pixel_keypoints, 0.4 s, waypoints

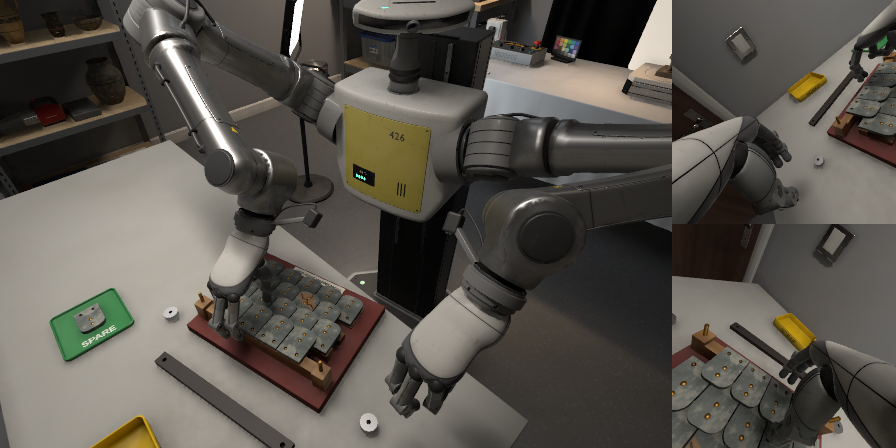R -140 150 642, 5 76 65, -54 56 -63, 65, tips 12 10 135, 26 92 136, 7 92 136, -11 44 71. L 109 199 477, 3 77 64, 79 -41 45, 35, tips 14 -25 134, 25 -76 135, 7 -77 135, -11 -43 71. Base. Camera 589, -4 -77 -64

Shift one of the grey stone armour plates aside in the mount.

R403566515435611515400667511t500500499i500500500m500500500r500500500 L599649500601714502569757498t500500499i500500500m500500499r500500500 B500500500
